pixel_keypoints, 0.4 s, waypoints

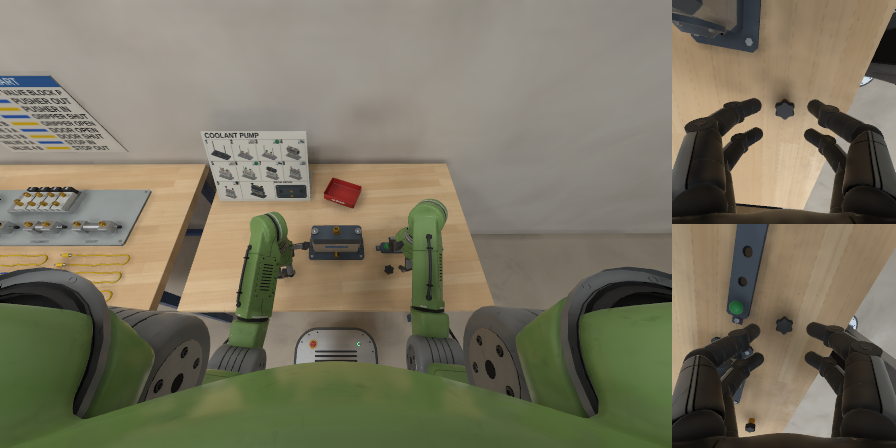R 220 109 754, 0 50 87, 35 81 -47, 48, tips 18 -32 146, 18 32 147, -18 32 147, -18 -32 147. L -169 138 778, 0 50 87, 14 86 -49, 48, tips 18 32 147, 18 -32 146, -18 -32 147, -18 32 147. Base. Head 0 60. Camera 851, 0 -50 -87

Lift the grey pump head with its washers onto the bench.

R574524500t500500500i500500500m500500500r500500500 L445515418454558424452524434t500503500i500497500m500497500r500503500 B500500500 E500500
